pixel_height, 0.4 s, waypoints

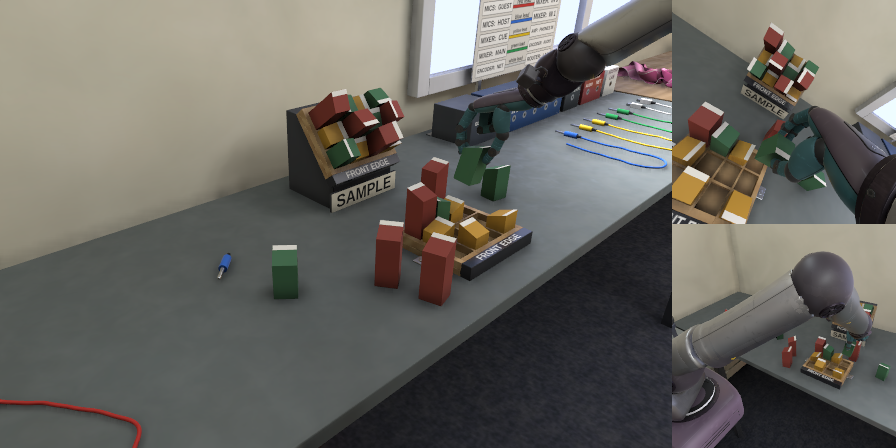R 258 353 961, -19 98 1, -68 -14 72, 33, tips 15 22 124, 23 70 125, 6 70 125, -10 43 56, -22 42 51. Base. Camera 502, 0 46 89, 100 0 0

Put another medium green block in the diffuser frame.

R474161128500504500485t501516497i499492498m500492497r500499500l501499501 B500500500
